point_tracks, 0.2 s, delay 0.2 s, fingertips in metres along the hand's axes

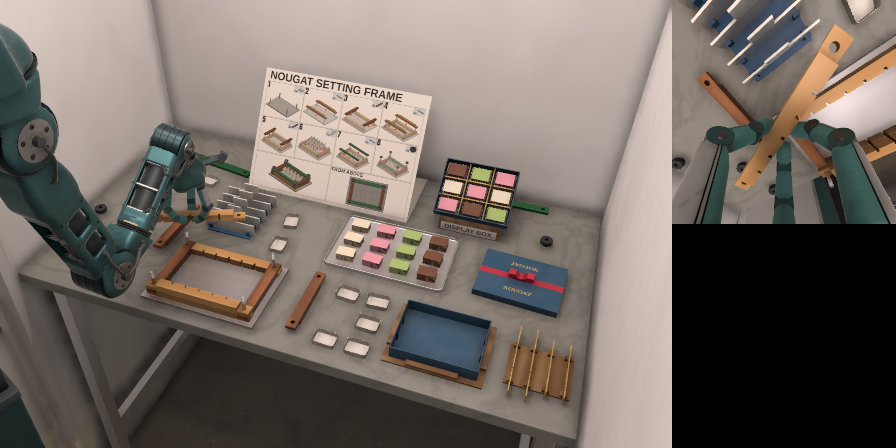R -320 -19 1476, -1 77 64, 6 64 -77, 22, tips 0 -25 154, 15 9 151, -14 8 151. Base. Camera 1012, 0 -78 -63
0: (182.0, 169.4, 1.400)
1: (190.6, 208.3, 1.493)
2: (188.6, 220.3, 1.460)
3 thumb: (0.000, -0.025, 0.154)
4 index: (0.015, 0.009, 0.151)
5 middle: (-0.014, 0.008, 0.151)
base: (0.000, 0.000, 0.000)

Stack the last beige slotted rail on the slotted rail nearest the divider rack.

0: (207.3, 180.5, 1.368)
1: (216.7, 222.2, 1.454)
2: (211.1, 229.9, 1.434)
3 thumb: (0.000, -0.006, 0.146)
4 index: (0.013, -0.001, 0.148)
5 middle: (-0.010, -0.002, 0.148)
